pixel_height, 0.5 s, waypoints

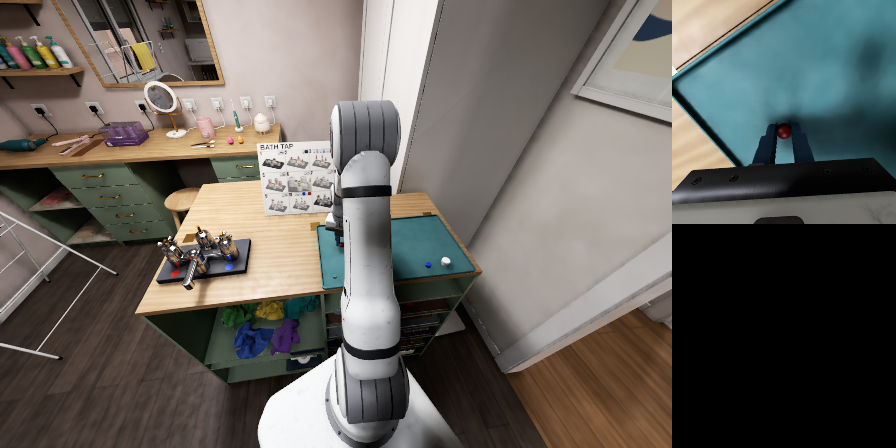R 23 638 585, 0 100 -1, 96 -1 -29, 19. Base. Head -31 43. Camera 657, 0 68 74, 100 0 0

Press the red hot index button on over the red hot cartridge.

R340238043500502500490 B499500500 E501500
